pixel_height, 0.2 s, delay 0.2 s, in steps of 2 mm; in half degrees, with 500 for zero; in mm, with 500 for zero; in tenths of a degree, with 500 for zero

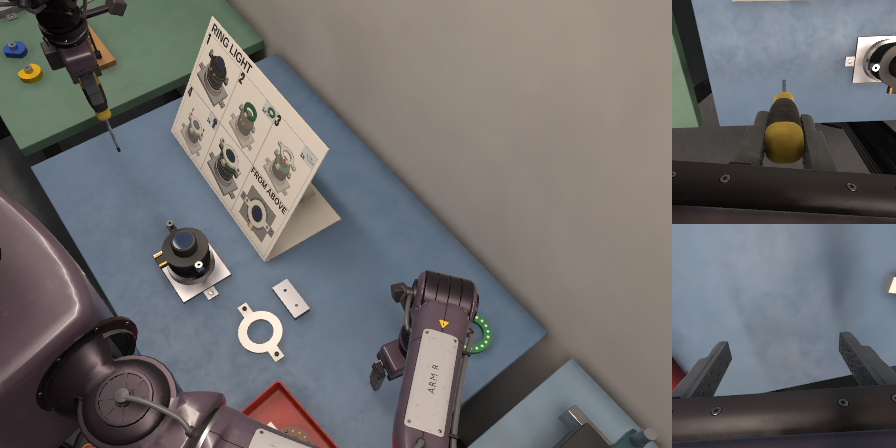R 157 989 321, -5 100 -2, 91 5 41, 102. L -399 756 741, 0 100 0, 49 0 -87, 28. Base. Camera 1937, 3 85 53, 100 -4 0

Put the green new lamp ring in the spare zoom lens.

R438350473502484496500 L092090591500500500472 B500500500
